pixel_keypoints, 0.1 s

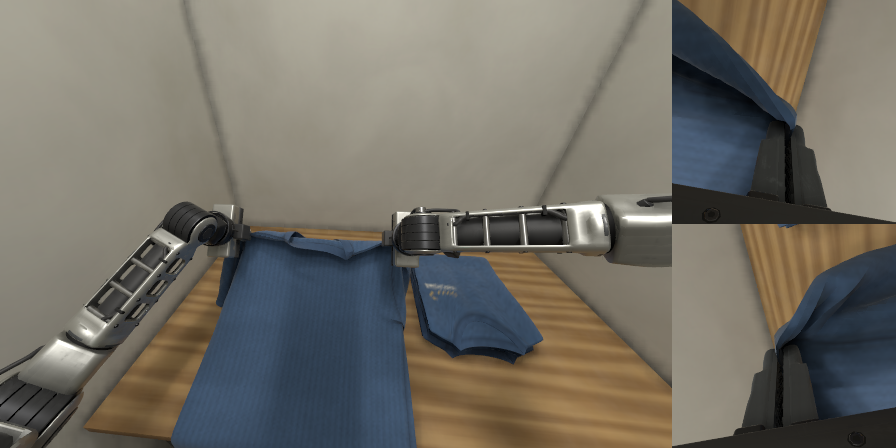R 148 47 570, 5 15 99, -5 99 -14, 2. L -234 30 591, 5 14 99, 5 -99 14, 2. Base. Head 4 32. Camera 598, 0 -85 -53

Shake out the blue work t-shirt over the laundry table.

R570520497558522497558531499 L384508497410511497409520499 B540500500
